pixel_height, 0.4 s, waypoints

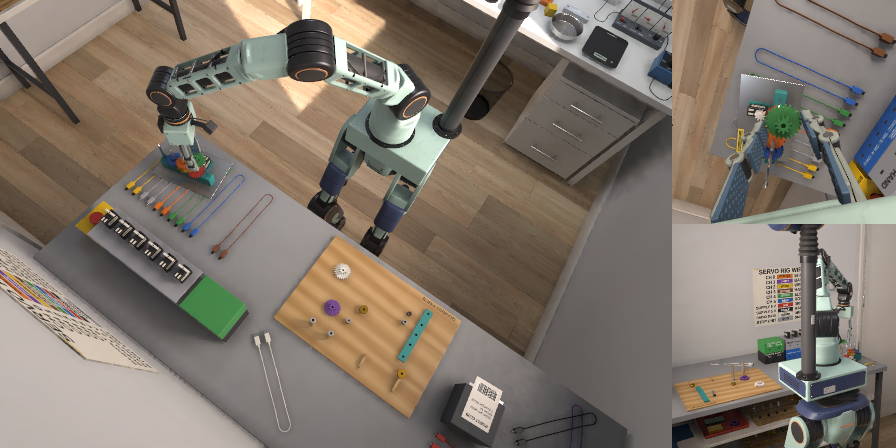R -295 1009 630, 1 100 0, 5 0 -100, 50. Base. Camera 1173, 10 91 40, 99 -11 0

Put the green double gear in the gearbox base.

R187151156500500501493 B500500500
